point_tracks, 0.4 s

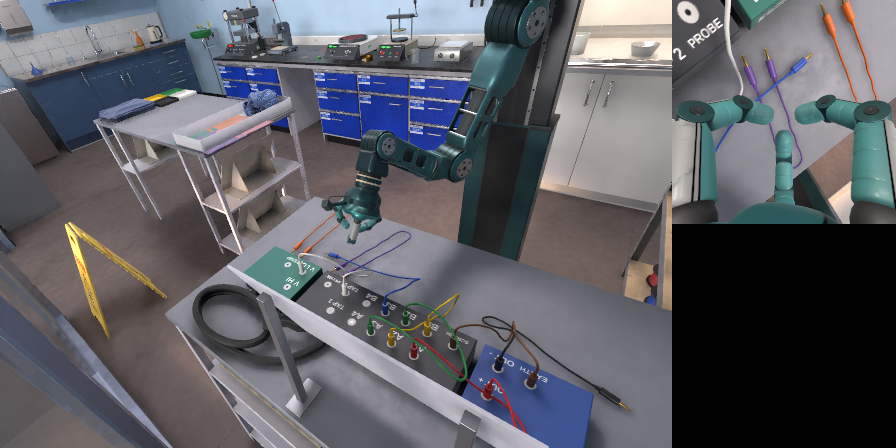R 42 22 890, -18 65 74, 18 -72 67, 24, tips 0 -20 136, 18 10 136, -17 10 136. Base. Camera 1503, -12 -79 -60
0: (361.9, 199.6, 0.801)
1: (349.7, 237.8, 0.875)
2: (352.3, 225.4, 0.905)
3: (0.000, -0.020, 0.136)
4: (0.018, 0.010, 0.136)
5: (-0.017, 0.010, 0.136)
base: (0.000, 0.000, 0.000)

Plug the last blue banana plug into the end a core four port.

0: (351.7, 208.6, 0.857)
1: (337.9, 241.1, 0.936)
2: (340.3, 228.8, 0.964)
3: (0.000, -0.021, 0.136)
4: (0.019, 0.010, 0.137)
5: (-0.017, 0.010, 0.137)
